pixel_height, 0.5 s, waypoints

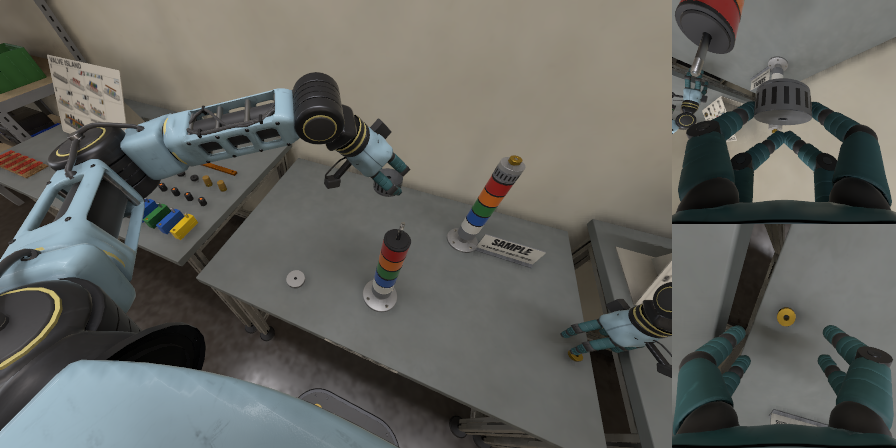R 601 636 159, 1 100 0, -100 1 -6, 80, tips 19 -48 131, 19 48 131, -19 48 131, -19 -48 131. L 115 328 395, 63 72 28, -41 1 91, 48, tips 19 31 131, 19 -33 131, -19 -5 130, -19 5 130. Base. Camera 710, 0 78 63, 100 0 0

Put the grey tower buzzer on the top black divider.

R591340074500500500499t500500500i500499499m500500500r500500500 L413204380500501500485t500487497i500521495m500517491r500482490 B500500500
